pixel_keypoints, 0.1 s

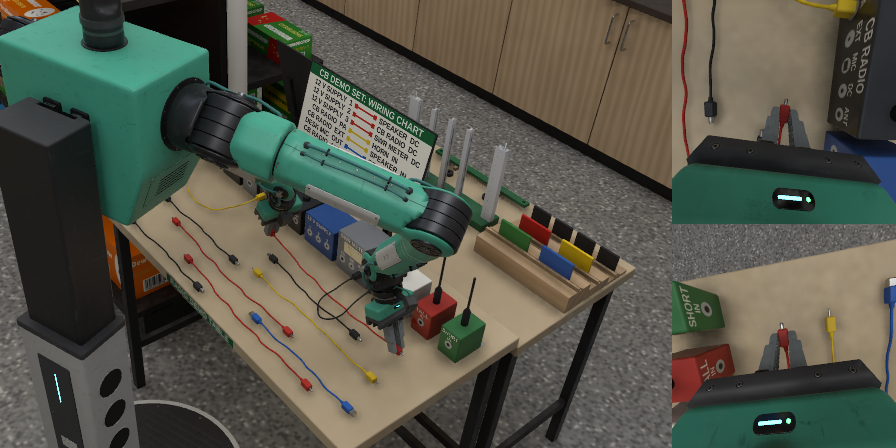R 135 273 1777, 16 91 37, -75 36 -55, 14. L -170 13 2082, -25 56 79, 83 -30 47, 14. Base. Camera 1335, 7 -79 -60

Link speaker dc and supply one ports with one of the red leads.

R536599483549665484543672487 L430456485427494485420496489 B500500500
